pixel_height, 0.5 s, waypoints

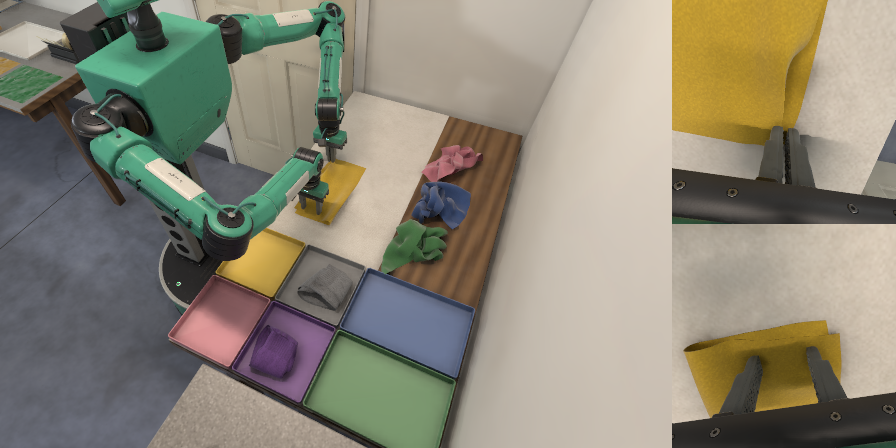R -81 999 846, 0 100 0, -91 0 42, 46. L -16 999 1085, 5 100 -3, -91 5 42, 4. Base. Camera 1013, 0 79 61, 100 0 0

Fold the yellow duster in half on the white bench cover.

R310201040500500500501 L331153040502500502504 B500500500
